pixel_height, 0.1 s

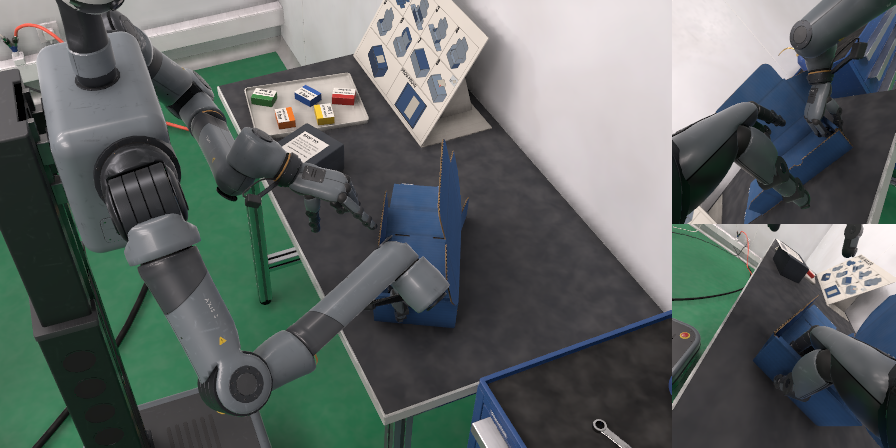R 97 1239 1010, 0 100 0, -8 0 100, 4, tips 18 39 122, 25 61 125, 6 58 124, -13 55 119. L -7 1102 1115, 35 93 -2, -92 35 20, 71, tips 17 13 122, 29 -105 124, 6 -44 75, -13 -40 67. Base. Camera 1271, -1 70 71, 100 2 0

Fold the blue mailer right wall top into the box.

R404312028499485501496t499514495i500490497m500497498r500501501 L343217173499491500500t500500500i500500500m500500500r500500500 B500500500
